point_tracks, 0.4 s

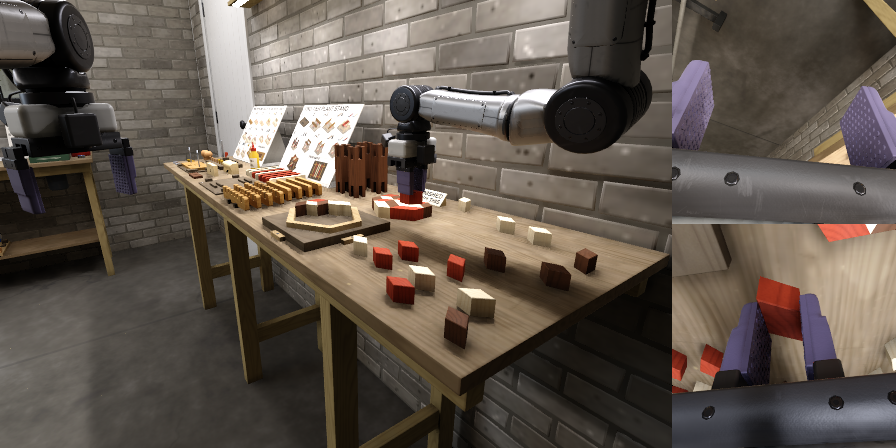R 165 -80 808, 4 95 32, 82 -21 53, 24. L -315 -39 459, 3 95 31, 57 -27 78, 94. Base. Camera 274, -3 -95 -31
0: (411.9, 129.7, 0.770)
1: (403.0, 187.8, 0.796)
2: (417.5, 184.6, 0.820)
10: (55.6, 88.4, 0.422)
11: (127.4, 182.6, 0.504)
12: (25.5, 201.7, 0.415)
base: (0.000, 0.000, 0.000)

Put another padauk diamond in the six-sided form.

0: (363.6, 130.8, 0.790)
1: (361.2, 186.8, 0.820)
2: (366.6, 185.1, 0.834)
10: (55.5, 88.3, 0.422)
11: (127.4, 182.4, 0.504)
12: (25.5, 201.6, 0.415)
